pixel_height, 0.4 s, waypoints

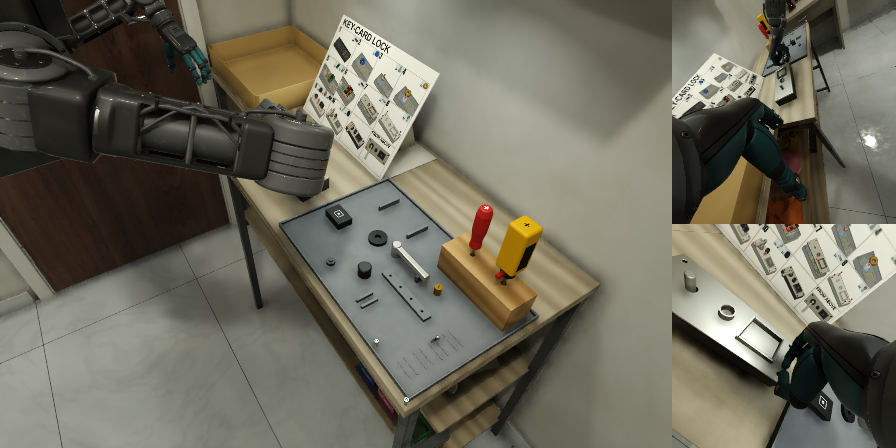R -81 734 872, -2 99 -15, 75 11 65, 0, tips 18 35 106, 19 54 108, 6 44 65, -10 42 58. L -429 630 1225, 0 100 0, -84 0 55, 96, tips 15 12 123, 21 -106 124, 4 -106 125, -13 -107 122. Base. Camera 783, 0 71 71, 100 1 0

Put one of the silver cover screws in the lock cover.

R304183047499500509500t500502499i501497498m500500500r500500500 L185074153 B500500500
